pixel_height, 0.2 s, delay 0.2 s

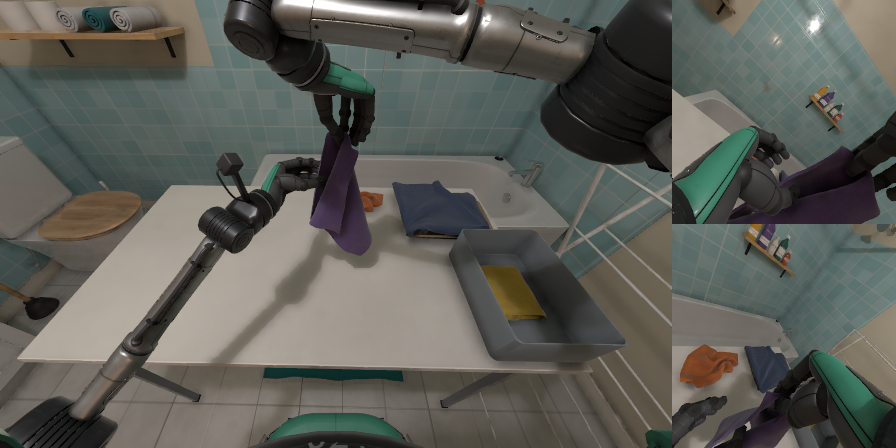R 15 184 415, 13 98 13, 73 -18 66, 0, tips 13 37 123, 21 49 125, 6 53 127, -13 47 121, -28 49 109. L -34 269 426, 91 10 39, 40 -1 -92, 38, tips 15 -20 124, 21 -74 125, 4 -74 125, -12 -74 122, -28 -76 109. Base. Head 0 41. Camera 573, 0 70 71, 100 0 0

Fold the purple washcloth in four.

R343135389500500500500t509541476i497474486m499484492r500500500l500501500 L319172303t500500500i500501500m500500500r500500500l500500500 B500500500
